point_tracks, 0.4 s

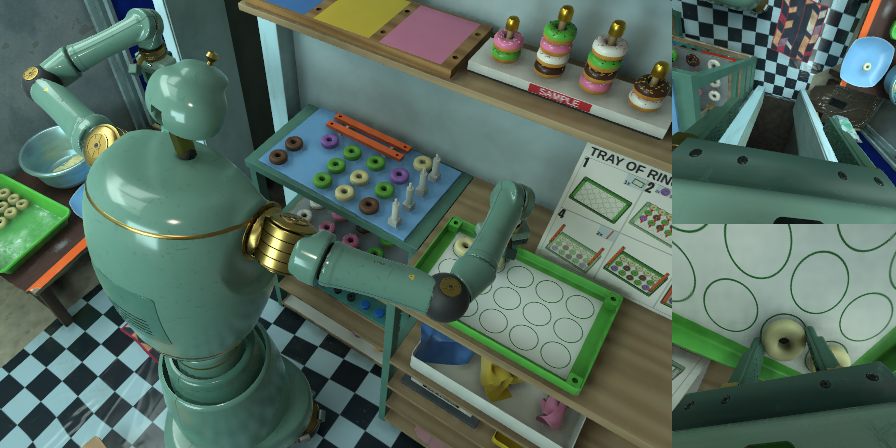R 378 83 1318, 3 64 77, -99 14 -7, 53. L -472 -365 1535, 3 64 77, -82 -42 38, 110. Base. Camera 1105, -3 -64 -77
0: (502.7, 225.9, 1.226)
1: (507.3, 255.4, 1.321)
2: (477.9, 259.8, 1.316)
10: (153.7, 54.8, 1.442)
11: (149.9, 84.8, 1.560)
12: (182.8, 100.0, 1.510)
base: (0.000, 0.000, 0.000)

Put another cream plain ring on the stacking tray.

0: (502.9, 225.1, 1.225)
1: (509.6, 254.3, 1.320)
2: (475.8, 259.4, 1.314)
10: (153.7, 54.8, 1.443)
11: (149.9, 84.8, 1.560)
12: (182.8, 100.0, 1.510)
